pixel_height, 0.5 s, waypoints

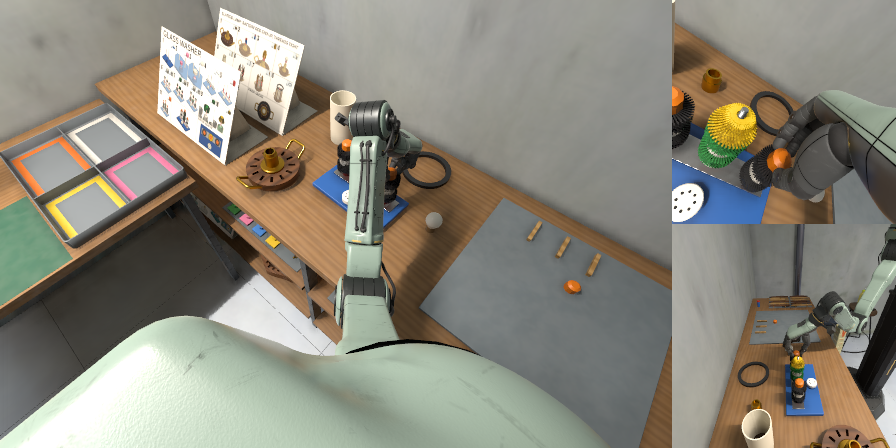R 146 612 591, -1 100 0, 76 1 65, 22, tips 14 36 147, 31 76 149, 8 78 149, -13 48 73. Base. Camera 767, 0 83 56, 100 0 0

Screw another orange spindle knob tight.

R391169157500543499502t500500500i500501500m500501500r500500501 B500500500
